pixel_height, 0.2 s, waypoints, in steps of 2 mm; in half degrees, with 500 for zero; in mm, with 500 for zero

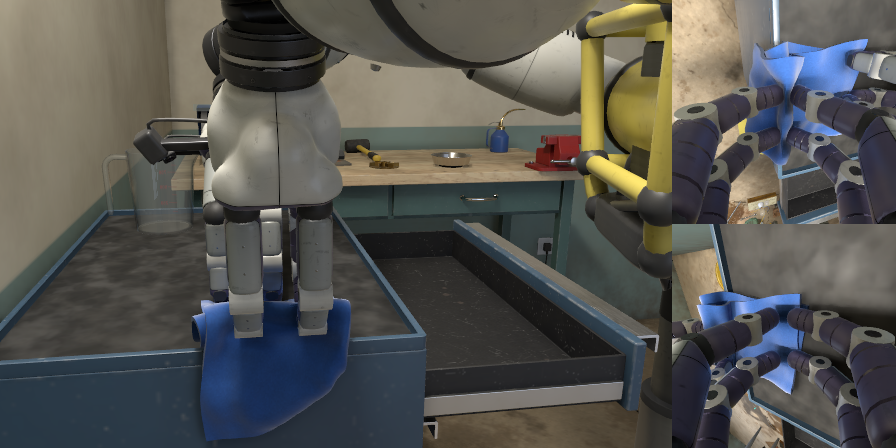R -106 248 697, 6 84 -55, -8 55 83, 8, tips 30 -17 234, 29 17 234, -29 16 235, -29 -17 234. L -57 230 576, -3 95 30, -13 -30 95, 3, tips 29 17 233, 29 -12 231, -29 -14 232, -29 15 233. Camera 1242, 0 24 97, 100 0 0

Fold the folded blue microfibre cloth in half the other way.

R246275496502499499506t500500500i500505502m500503501r500500500 L275296505501499501497t501474487i500533483m500536480r500462480
